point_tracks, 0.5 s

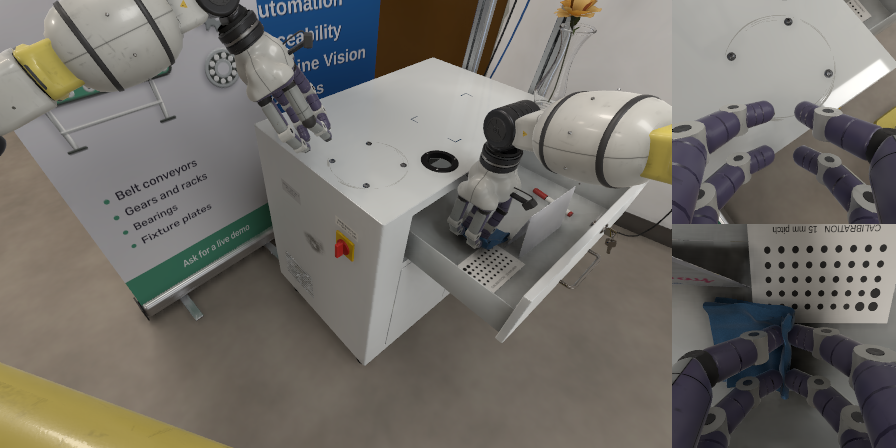R 380 21 981, 4 68 73, -78 48 -41, 0, tips 29 -10 235, 29 16 235, -29 12 235, -29 -14 235. L -54 -217 842, 50 59 64, 7 71 -70, 22, tips 30 24 234, 29 -24 235, -29 -24 235, -29 24 235. Camera 1398, 0 -70 -71
0: (483.2, 199.1, 0.893)
1: (473.8, 228.7, 0.985)
2: (469.3, 232.3, 0.977)
3: (0.029, -0.010, 0.235)
4: (0.029, 0.016, 0.235)
5: (-0.029, 0.012, 0.235)
6: (-0.029, -0.014, 0.235)
10: (282.6, 90.6, 0.766)
11: (312.5, 136.9, 0.827)
12: (312.1, 127.6, 0.857)
13: (0.030, 0.024, 0.234)
14: (0.029, -0.024, 0.235)
15: (-0.029, -0.024, 0.235)
16: (-0.029, 0.024, 0.235)

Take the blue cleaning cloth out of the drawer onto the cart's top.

0: (490.0, 180.7, 0.855)
1: (479.5, 213.3, 0.947)
2: (474.9, 216.8, 0.939)
3: (0.029, 0.006, 0.228)
4: (0.029, -0.008, 0.225)
5: (-0.029, -0.012, 0.225)
6: (-0.029, 0.010, 0.225)
10: (282.5, 90.5, 0.765)
11: (312.4, 136.8, 0.827)
12: (312.0, 127.5, 0.857)
14: (0.029, -0.024, 0.234)
